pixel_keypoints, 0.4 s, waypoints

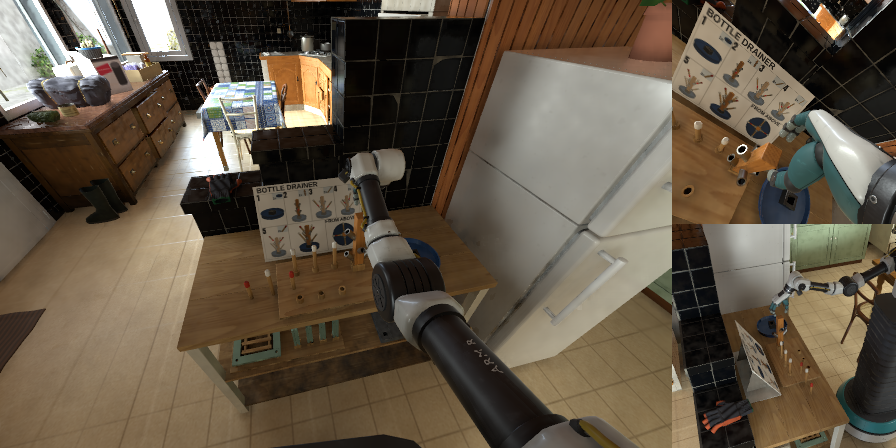R 84 -52 808, 0 77 64, -23 -62 75, 55, tips 15 12 124, 23 82 125, 7 82 125, -10 40 66, -21 39 59. Base. Head -5 40. Camera 789, 0 -76 -65

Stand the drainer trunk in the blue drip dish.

R528426504529487500521464508t500500500i500500500m500500500r500500500l500500501
